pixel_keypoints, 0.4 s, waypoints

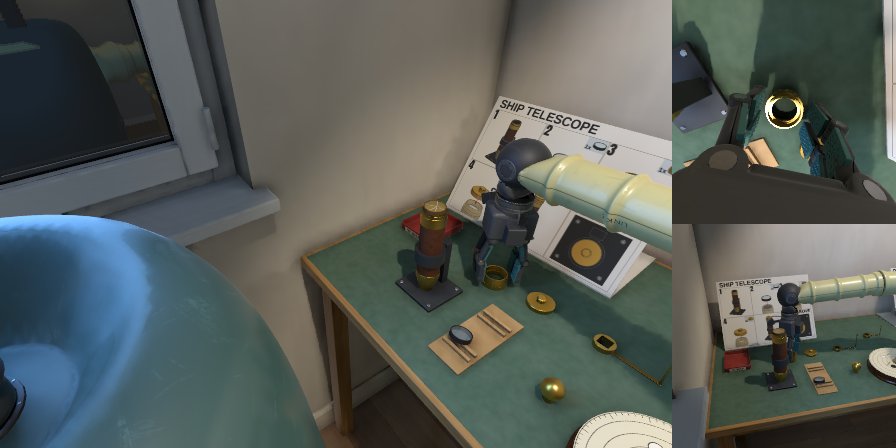R 325 89 785, 4 82 58, 99 2 -10, 56. Base. Camera 1362, -5 -81 -58

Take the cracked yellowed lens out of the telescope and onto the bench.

R679371362640465376688466374 B500500500
